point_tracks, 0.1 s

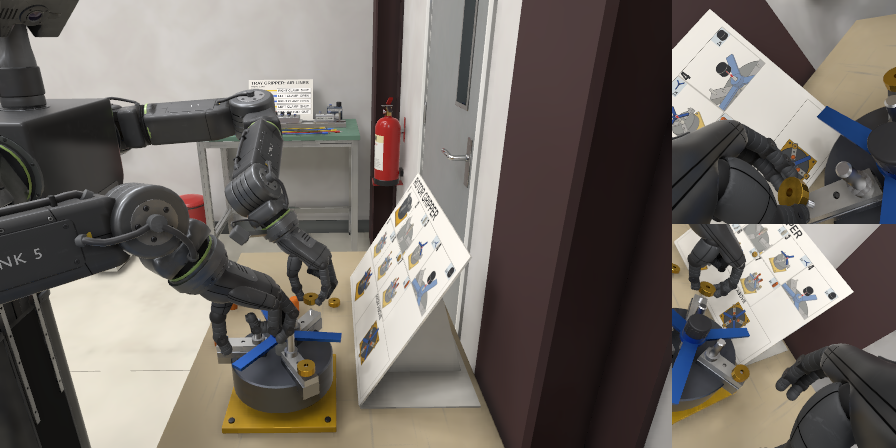R -98 137 546, 1 93 38, 90 -17 40, 51, tips 13 7 104, 20 71 105, 5 71 105, -8 34 55, -18 33 50. L -42 122 774, 1 93 37, -97 -8 23, 19, tips 13 -22 104, 19 -54 105, 5 -53 105, -9 -35 47, -18 -35 43. Base. Camera 542, -1 -93 -38
0: (244.2, 246.8, 0.501)
1: (223.0, 346.3, 0.532)
2: (280.7, 330.1, 0.561)
3: (0.013, 0.007, 0.104)
4: (0.020, 0.071, 0.105)
5: (0.005, 0.071, 0.105)
6: (-0.008, 0.034, 0.055)
7: (-0.018, 0.033, 0.050)
10: (308.1, 229.5, 0.729)
11: (299.3, 293.8, 0.778)
12: (321.4, 296.5, 0.769)
13: (0.013, -0.022, 0.104)
14: (0.019, -0.054, 0.105)
15: (0.005, -0.053, 0.105)
16: (-0.009, -0.035, 0.047)
17: (-0.018, -0.035, 0.043)
base: (0.000, 0.000, 0.000)

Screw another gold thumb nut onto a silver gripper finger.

0: (244.2, 246.7, 0.501)
1: (222.8, 346.3, 0.532)
2: (280.8, 330.1, 0.561)
3: (0.012, 0.007, 0.104)
4: (0.020, 0.070, 0.105)
5: (0.005, 0.071, 0.104)
10: (308.0, 231.9, 0.732)
11: (303.3, 296.1, 0.780)
12: (317.1, 297.9, 0.774)
13: (0.014, -0.040, 0.099)
14: (0.018, -0.046, 0.103)
15: (0.004, -0.045, 0.102)
